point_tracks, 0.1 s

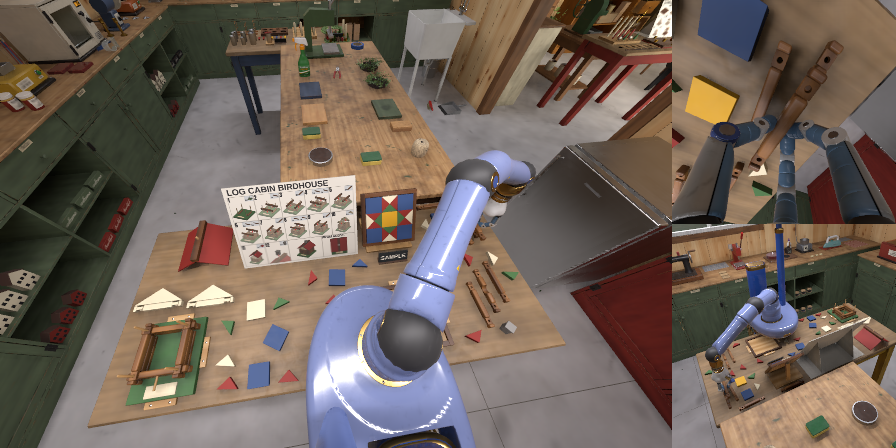R 545 -6 872, 0 57 82, 99 -11 8, 9, tips 0 -18 147, 5 9 143, -6 9 143. Base. Head -8 55. Camera 768, 0 -57 -82
0: (492.9, 201.5, 0.774)
1: (471.5, 221.9, 0.871)
2: (478.6, 221.1, 0.874)
3: (0.000, -0.018, 0.147)
4: (0.005, 0.009, 0.143)
5: (-0.006, 0.009, 0.143)
base: (0.000, 0.000, 0.000)
head: (-0.140, 0.961)

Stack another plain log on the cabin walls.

0: (493.2, 201.6, 0.774)
1: (472.9, 221.9, 0.871)
2: (477.7, 221.4, 0.873)
3: (0.000, 0.001, 0.137)
4: (-0.007, -0.004, 0.133)
5: (0.006, -0.003, 0.133)
base: (0.001, 0.005, 0.000)
head: (-0.141, 0.960)
